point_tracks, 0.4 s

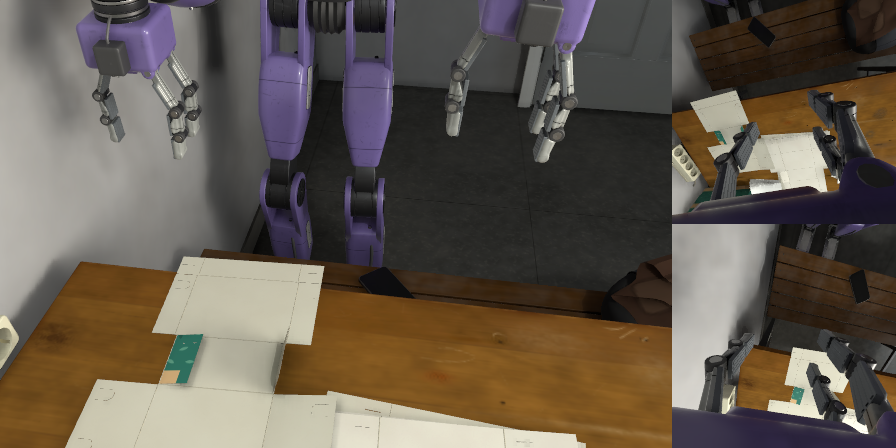R -250 -125 845, 0 76 66, 99 9 -11, 86. L 169 -106 653, -7 75 66, 99 15 -6, 77. Camera 618, -1 -76 -65
0: (130.1, 47.0, 0.766)
1: (112.4, 127.5, 0.851)
2: (187.2, 133.5, 0.839)
10: (528.5, 9.8, 0.574)
11: (544.1, 128.1, 0.650)
12: (450.9, 115.6, 0.656)

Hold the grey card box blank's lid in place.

0: (139.1, 55.7, 0.722)
1: (143.5, 142.3, 0.802)
2: (174.8, 144.4, 0.798)
10: (493.9, 26.6, 0.565)
11: (478.3, 140.8, 0.643)
12: (441.1, 133.9, 0.644)
